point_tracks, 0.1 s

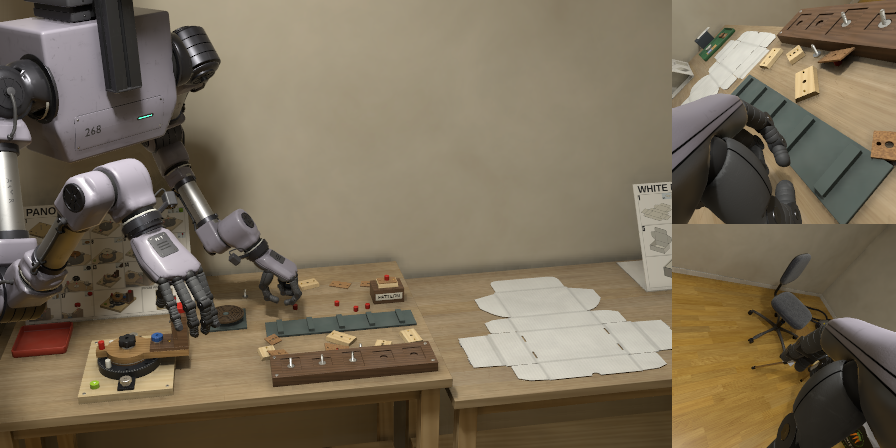R -239 139 1338, 3 92 38, 76 23 -61, 96, tips 15 -12 123, 26 105 124, 5 106 125, -16 106 122, -40 102 103. L -134 198 2100, 2 92 39, -99 -4 15, 4, tips 16 -33 108, 22 -61 110, 5 -44 74, -11 -40 66, -27 -38 59. Base. Camera 1879, -2 -92 -38
0: (176.2, 241.3, 1.292)
1: (160.4, 300.2, 1.374)
2: (208.1, 322.0, 1.303)
3: (0.015, -0.012, 0.123)
4: (0.026, 0.105, 0.124)
5: (0.005, 0.106, 0.125)
6: (-0.016, 0.106, 0.122)
7: (-0.040, 0.102, 0.103)
10: (278.9, 259.1, 2.054)
11: (276.3, 302.7, 2.102)
12: (285.9, 303.2, 2.098)
13: (0.016, -0.033, 0.108)
14: (0.022, -0.061, 0.110)
15: (0.005, -0.044, 0.074)
16: (-0.011, -0.040, 0.066)
17: (-0.027, -0.038, 0.059)
base: (0.000, 0.000, 0.000)

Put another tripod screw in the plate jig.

0: (176.1, 241.2, 1.292)
1: (160.3, 300.2, 1.374)
2: (208.0, 321.9, 1.303)
10: (270.9, 255.1, 2.079)
11: (268.7, 299.0, 2.123)
12: (278.2, 298.2, 2.126)
14: (0.022, -0.060, 0.110)
16: (-0.011, -0.040, 0.065)
